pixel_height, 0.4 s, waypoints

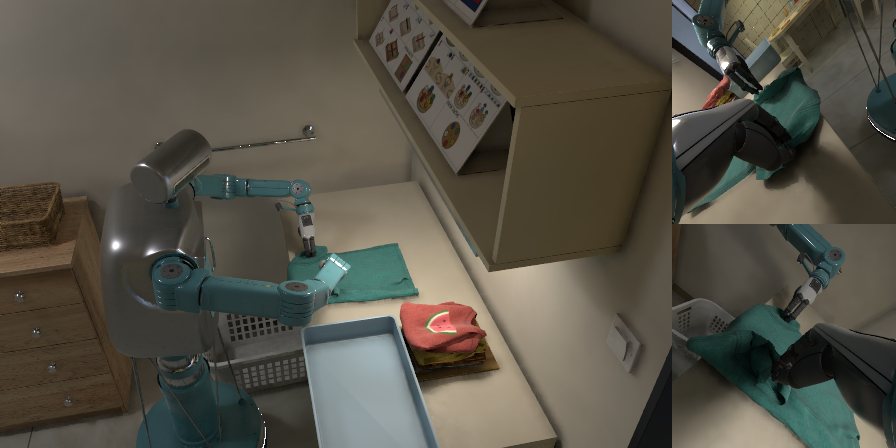R -70 1331 1448, -1 99 11, -14 -11 98, 0, tips 15 41 125, 21 52 126, 4 52 125. L -140 1364 1662, 3 99 -10, -28 11 96, 1, tips 16 -41 122, 20 -57 124, 4 -57 124. Base. Camera 1378, -2 60 80, 100 3 0

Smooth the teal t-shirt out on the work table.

R325287048498500500504t501492499i500510500m500510500 L307252014500500500499t501491496i500508497m500503499 B500500500
